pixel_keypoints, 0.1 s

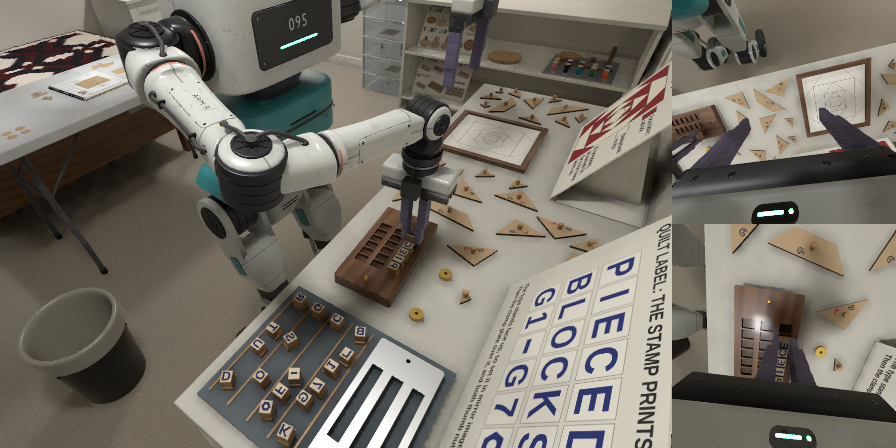R 158 22 783, 5 74 67, 84 33 -43, 18. L 299 -359 896, 4 74 67, 63 -54 56, 128. Base. Camera 1387, -4 -74 -67

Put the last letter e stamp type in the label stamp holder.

R579448504566513502580521506 L635189500 B500500500
